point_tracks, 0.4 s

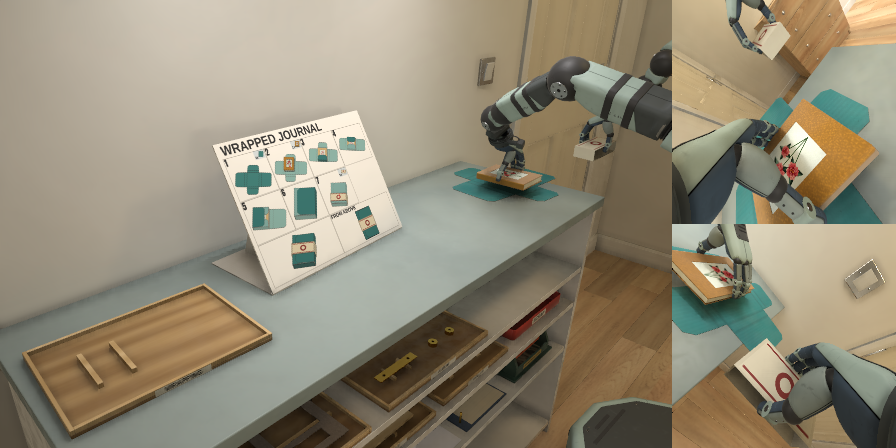R 745 -223 1550, -1 91 40, -67 -30 68, 45, tips 12 9 104, 18 71 105, 3 62 105, -11 65 102. L 495 -140 1532, 0 91 41, -74 27 -61, 81, tips 12 20 99, 18 -94 101, 3 -93 104, -11 -92 102. Base. Camera 1397, 0 -91 -40
0: (602.3, 103.6, 1.502)
1: (605.0, 147.8, 1.528)
2: (582.6, 143.2, 1.572)
3: (0.012, 0.009, 0.104)
4: (0.018, 0.071, 0.105)
5: (0.003, 0.062, 0.105)
6: (-0.011, 0.065, 0.102)
10: (514.8, 132.6, 1.483)
11: (499.2, 177.9, 1.501)
12: (518.4, 170.2, 1.563)
13: (0.012, 0.020, 0.099)
14: (0.018, -0.094, 0.101)
15: (0.003, -0.093, 0.104)
16: (-0.011, -0.092, 0.102)
base: (0.000, 0.000, 0.000)

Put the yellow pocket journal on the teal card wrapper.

0: (602.3, 103.6, 1.501)
1: (602.4, 147.2, 1.533)
2: (585.2, 143.7, 1.567)
3: (0.012, 0.016, 0.104)
4: (0.017, 0.069, 0.105)
5: (0.003, 0.059, 0.105)
6: (-0.010, 0.065, 0.102)
10: (512.7, 134.0, 1.526)
11: (495.6, 177.3, 1.546)
12: (515.8, 171.0, 1.605)
13: (0.010, -0.001, 0.104)
14: (0.018, -0.084, 0.104)
15: (0.003, -0.082, 0.105)
16: (-0.010, -0.081, 0.105)
